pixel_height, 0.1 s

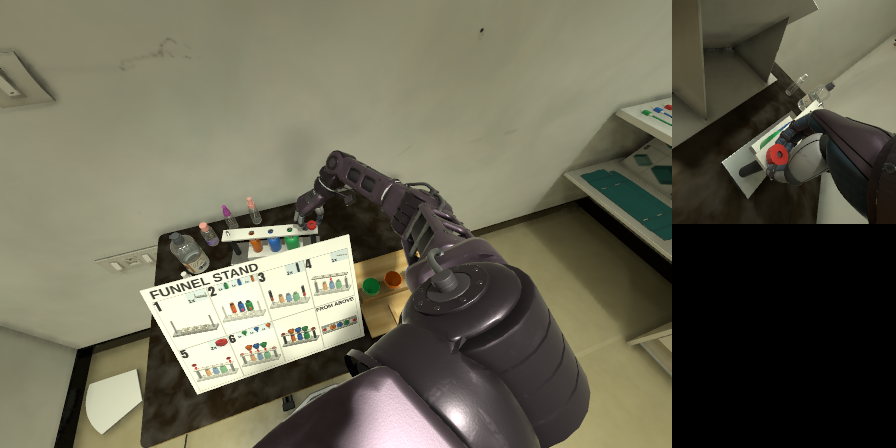R -73 611 469, -1 100 0, -93 -1 -38, 24, tips 13 20 105, 20 57 105, 5 56 105, -8 34 55, -18 33 50. Base. Head -42 52. Camera 741, 0 79 61, 100 0 0

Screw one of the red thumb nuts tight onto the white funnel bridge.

R310223129500526499483t500512496i499497498m500498498r500500498l501500498 B500500500 E500500
